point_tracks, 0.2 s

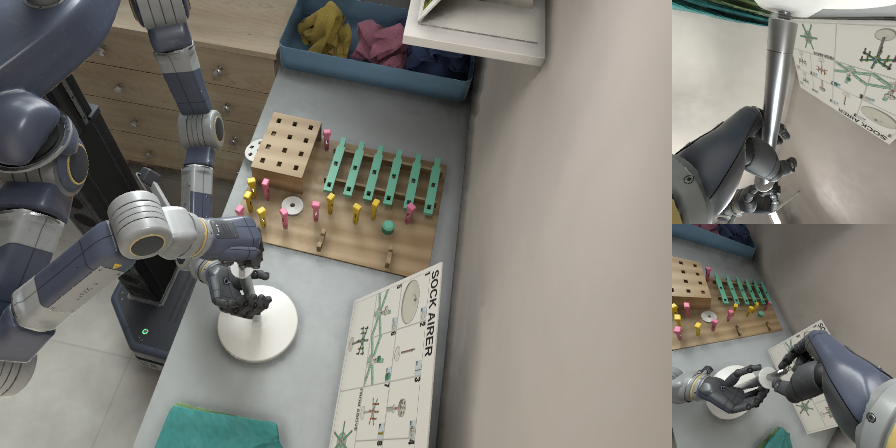R -164 54 866, -4 51 86, 90 -36 26, 8, tips 15 30 124, 16 61 126, 7 44 74, -10 41 65, -22 40 59. L -140 124 984, 77 -27 -58, -5 -93 37, 29, tips 15 -25 124, 21 -69 125, 4 -69 125, -13 -69 122, -27 -72 109. Base. Camera 1893, 3 -51 -86
0: (228.7, 218.5, 0.763)
1: (230.7, 258.1, 0.862)
2: (246.0, 252.0, 0.870)
3: (0.015, 0.030, 0.124)
4: (0.016, 0.061, 0.126)
5: (0.007, 0.044, 0.074)
6: (-0.010, 0.041, 0.065)
7: (-0.022, 0.040, 0.059)
10: (222.9, 298.9, 1.054)
11: (262.6, 274.9, 0.994)
12: (262.6, 299.8, 0.975)
13: (0.015, -0.025, 0.124)
14: (0.021, -0.069, 0.125)
15: (0.004, -0.069, 0.125)
16: (-0.013, -0.069, 0.122)
17: (-0.027, -0.072, 0.109)
base: (0.000, 0.000, 0.000)

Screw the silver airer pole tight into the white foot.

0: (228.7, 218.2, 0.763)
1: (231.8, 257.4, 0.863)
2: (245.1, 252.2, 0.869)
3: (0.004, 0.034, 0.124)
4: (0.026, 0.058, 0.126)
7: (-0.021, 0.040, 0.059)
10: (222.9, 298.9, 1.054)
11: (262.6, 274.8, 0.994)
12: (262.6, 299.7, 0.975)
16: (-0.012, -0.069, 0.122)
